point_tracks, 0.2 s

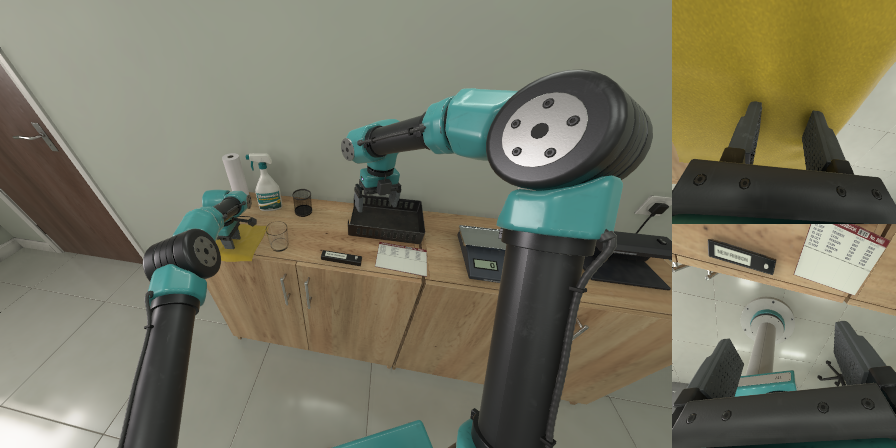R 116 -61 732, 0 76 65, 97 -15 18, 94. L -409 68 999, 1 76 65, -12 64 -76, 44. Camera 711, 0 -76 -65
0: (379.9, 163.9, 0.654)
1: (356.3, 204.5, 0.721)
2: (393.4, 199.1, 0.742)
10: (222.4, 216.5, 0.921)
11: (227.7, 246.0, 0.974)
12: (234.8, 234.7, 1.023)

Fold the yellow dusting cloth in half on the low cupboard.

0: (379.8, 163.9, 0.654)
1: (356.2, 204.5, 0.721)
2: (393.4, 199.1, 0.742)
10: (220.7, 217.1, 0.923)
11: (225.3, 246.4, 0.977)
12: (234.4, 235.3, 1.024)
